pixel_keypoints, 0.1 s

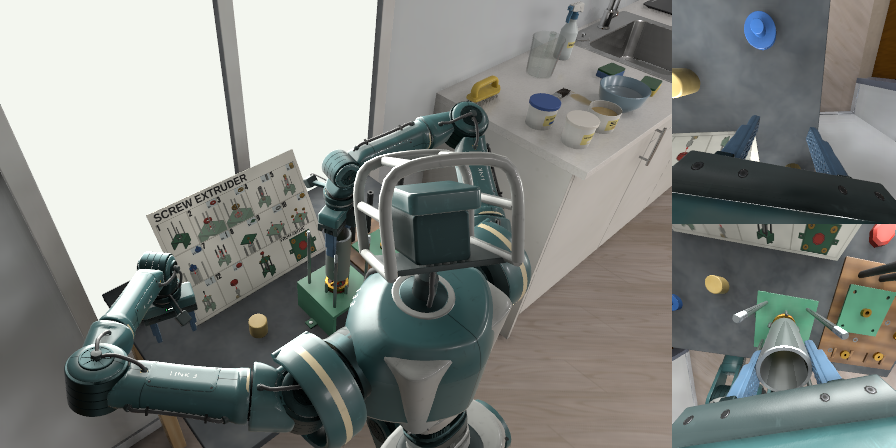R 5 42 1228, -2 73 68, 46 -59 66, 57. L -359 239 1212, -3 73 68, -90 27 -33, 66. Base. Camera 1090, 2 -73 -68

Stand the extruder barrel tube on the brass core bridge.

R503469502494542504508515499 L330606500 B500500500
